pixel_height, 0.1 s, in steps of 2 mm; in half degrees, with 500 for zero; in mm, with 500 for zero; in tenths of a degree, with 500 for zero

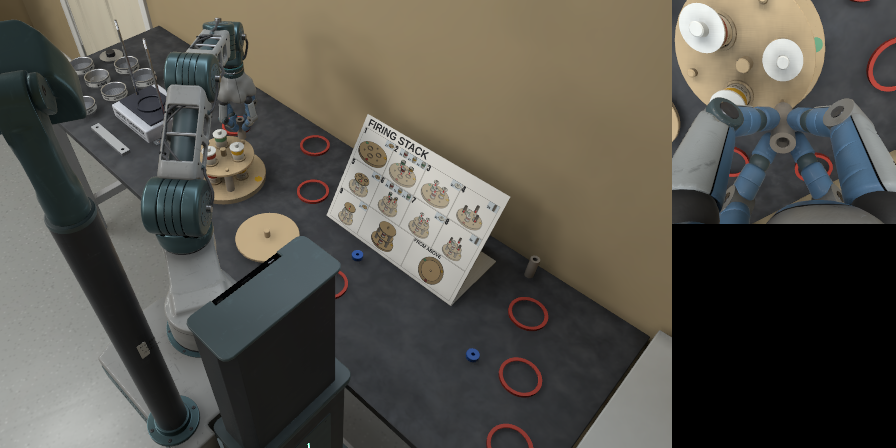R -262 984 1270, 0 100 0, 64 0 77, 17, tips 0 -19 157, 18 0 157, 0 17 158, -19 0 158. Base. Camera 1907, 0 74 67, 100 0 0

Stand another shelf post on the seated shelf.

R240126453500500499486t500508496i490499496m498486493r514499493 B500500500
